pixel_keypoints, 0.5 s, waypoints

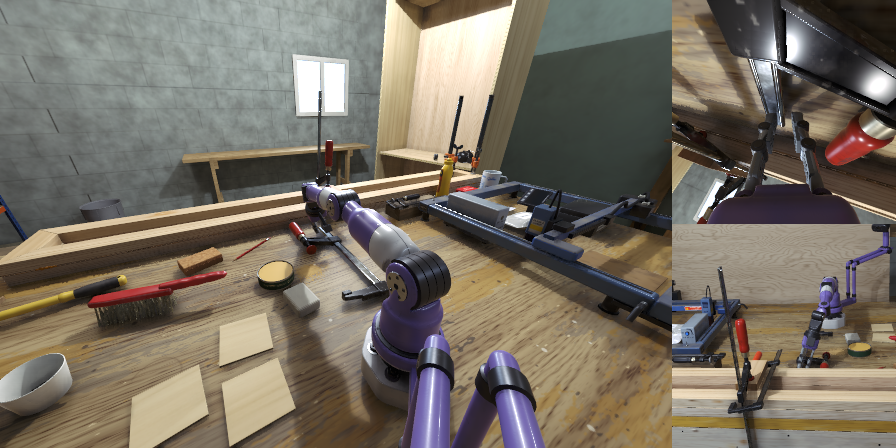R -62 15 919, 7 56 82, -85 46 -25, 19. Camera 438, 0 -90 -43

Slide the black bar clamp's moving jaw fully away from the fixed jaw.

R482484487488510486482515488
